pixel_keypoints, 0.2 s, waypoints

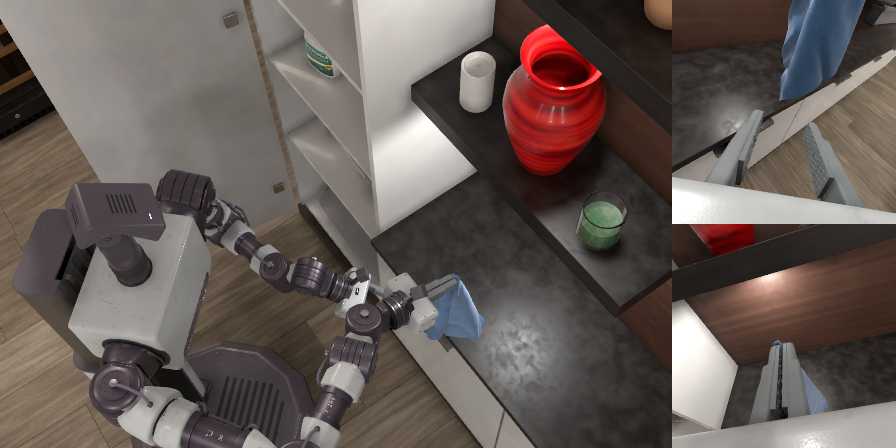R 238 111 1743, 82 -38 42, 55 70 -45, 2. L 140 204 2029, 90 37 23, -24 86 -45, 50. Camera 2037, -9 -48 -87

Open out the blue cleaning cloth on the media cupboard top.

R570619500615577499620585501 L513602500
